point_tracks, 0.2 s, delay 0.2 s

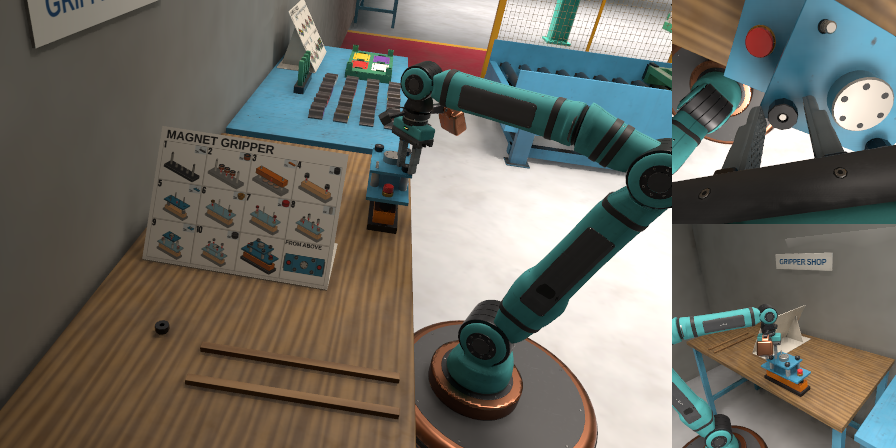R 184 -152 1409, -10 85 52, -52 -49 70, 36. Base. Camera 745, 11 -85 -52
0: (413.8, 121.0, 1.347)
1: (412.4, 169.2, 1.389)
2: (399.1, 160.2, 1.429)
base: (0.000, 0.000, 0.000)

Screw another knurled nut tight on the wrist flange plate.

0: (414.2, 121.1, 1.346)
1: (416.5, 165.7, 1.410)
2: (395.1, 163.5, 1.408)
